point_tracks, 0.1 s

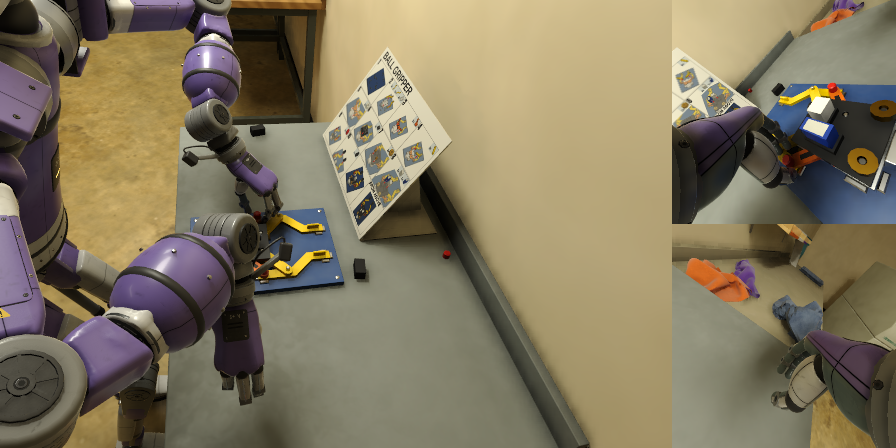R -131 229 672, -10 71 70, 22 70 -68, 28, tips 15 25 124, 24 68 125, 6 69 125, -10 40 66. L -174 -27 986, -9 70 71, -95 -29 15, 27, tips 15 -26 124, 24 -68 125, 6 -68 125, -10 -40 66. Base. Camera 1575, 10 -71 -70
0: (245.3, 331.9, 0.589)
1: (247.0, 360.2, 0.689)
2: (249.7, 390.1, 0.656)
3: (0.015, 0.025, 0.124)
4: (0.024, 0.068, 0.125)
5: (0.006, 0.069, 0.125)
6: (-0.010, 0.040, 0.066)
10: (254.4, 168.4, 0.901)
11: (246.4, 208.0, 0.990)
12: (266.1, 214.0, 0.982)
13: (0.015, -0.026, 0.124)
14: (0.024, -0.068, 0.125)
15: (0.006, -0.068, 0.125)
16: (-0.010, -0.040, 0.066)
base: (0.000, 0.000, 0.000)

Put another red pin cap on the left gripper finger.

0: (245.2, 331.9, 0.588)
1: (246.9, 360.1, 0.688)
2: (249.7, 390.0, 0.656)
3: (0.014, 0.025, 0.124)
4: (0.024, 0.067, 0.125)
6: (-0.010, 0.040, 0.065)
10: (256.6, 162.4, 0.899)
11: (248.5, 203.2, 0.987)
12: (268.4, 208.5, 0.981)
14: (0.024, -0.067, 0.125)
15: (0.006, -0.067, 0.125)
